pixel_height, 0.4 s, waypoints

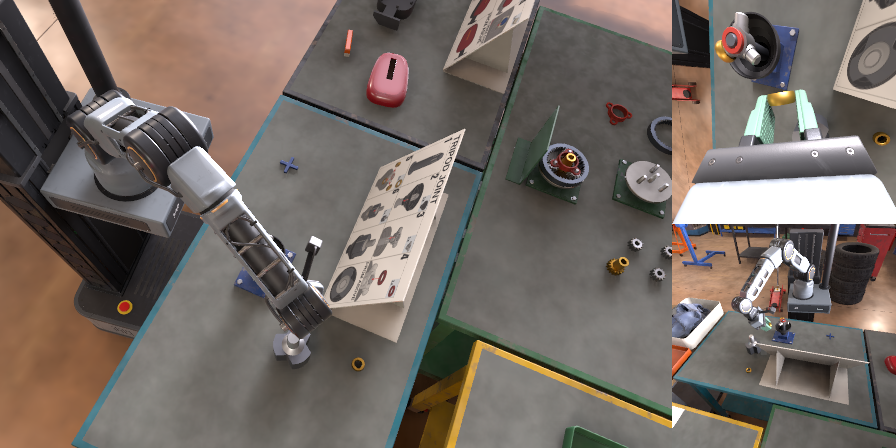R -8 987 337, -15 85 51, 98 19 -2, 29. Base. Camera 1150, 8 90 44, 100 -9 0

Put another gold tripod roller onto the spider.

R286280155504467493471 B500500500
